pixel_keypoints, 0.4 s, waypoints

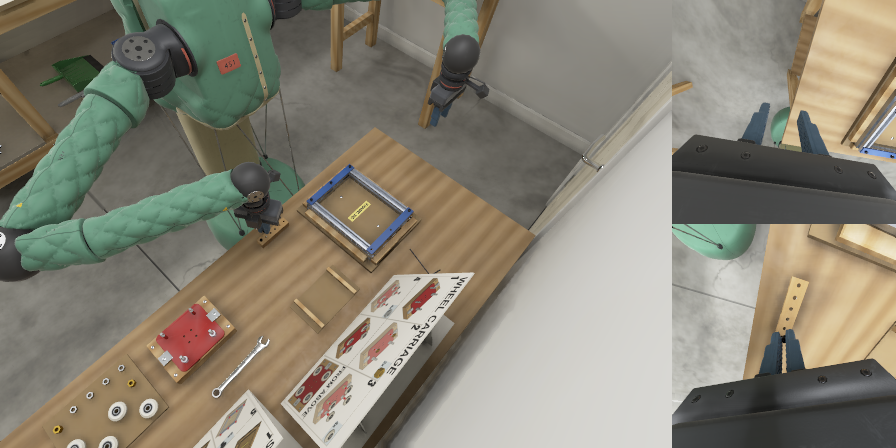R -191 11 1036, -1 49 87, 97 20 -10, 7. L 298 -309 1127, -2 49 87, -68 63 -37, 40. Base. Camera 974, 2 -49 -87

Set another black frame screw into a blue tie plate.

R419459474424496476430498477 L613290501596348501607331501 B500500500
